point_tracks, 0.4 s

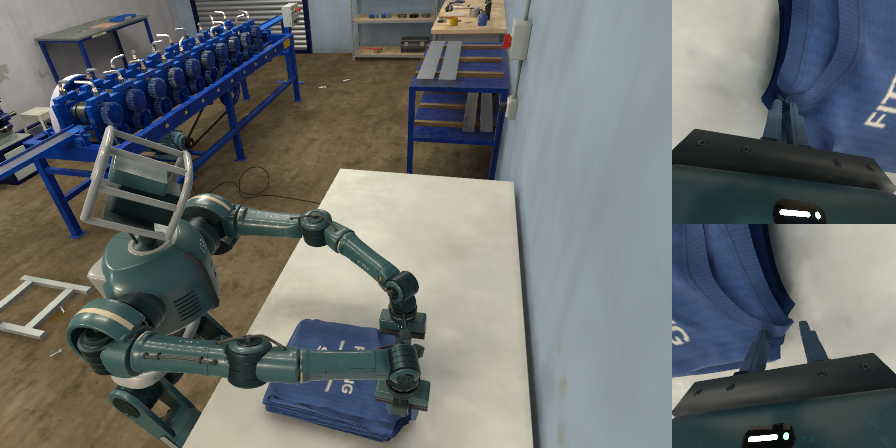R 152 429 993, 10 74 67, 96 10 -26, 42. L 175 334 1125, 9 89 45, -96 -5 29, 8. Base. Camera 1817, -7 -81 -58
0: (401.8, 384.8, 0.913)
1: (388.2, 407.6, 1.001)
2: (415.2, 413.5, 0.985)
10: (401.8, 315.0, 1.071)
11: (397.3, 351.0, 1.129)
12: (408.1, 352.5, 1.121)
base: (0.000, 0.000, 0.000)

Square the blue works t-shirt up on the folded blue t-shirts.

0: (400.9, 381.3, 0.905)
1: (387.4, 404.6, 0.993)
2: (414.6, 410.4, 0.977)
10: (401.9, 315.2, 1.071)
11: (398.2, 351.2, 1.129)
12: (407.1, 352.5, 1.122)
